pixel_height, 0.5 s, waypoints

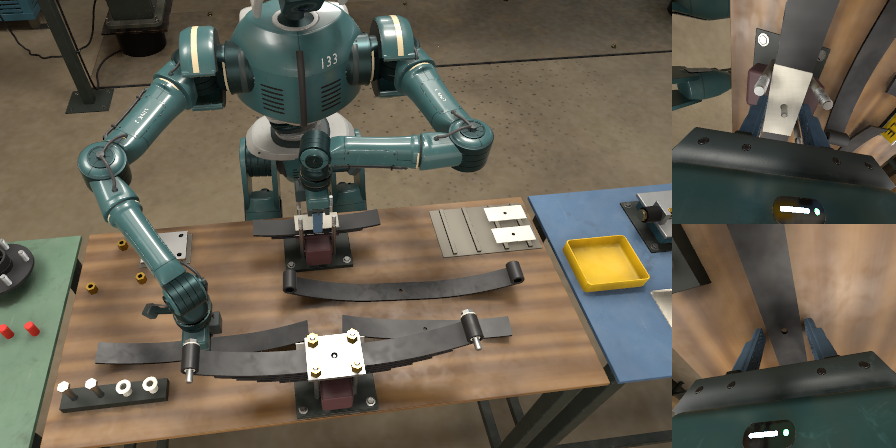R -262 991 484, 0 100 0, -12 0 99, 55. L -37 890 751, -1 100 0, 13 0 -99, 44. Base. Camera 1004, 1 77 64, 100 -1 0

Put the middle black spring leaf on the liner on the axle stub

R206346011500500500500 L316219107500500500490 B500500500
